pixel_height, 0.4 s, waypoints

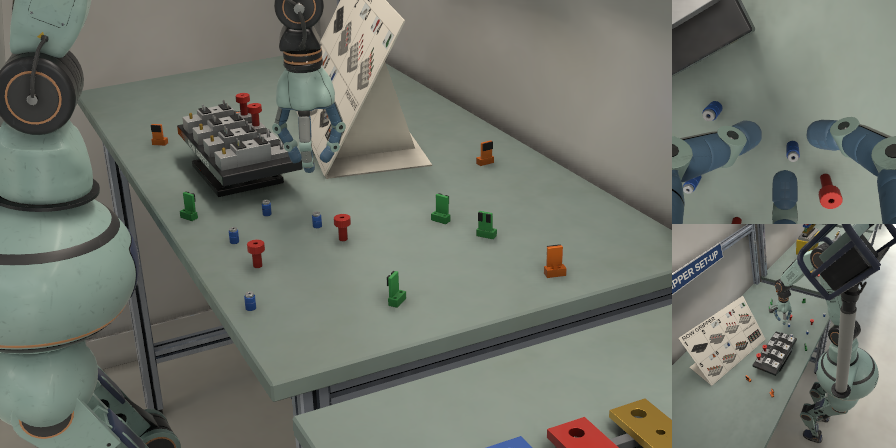R -78 628 1562, -1 100 1, 84 1 -55, 35, tips 0 -26 147, 23 13 147, -22 13 147. Base. Camera 724, -3 43 90, 100 6 0

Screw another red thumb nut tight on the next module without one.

R340200066499481499499t500500500i500500500m500500500 B500500500
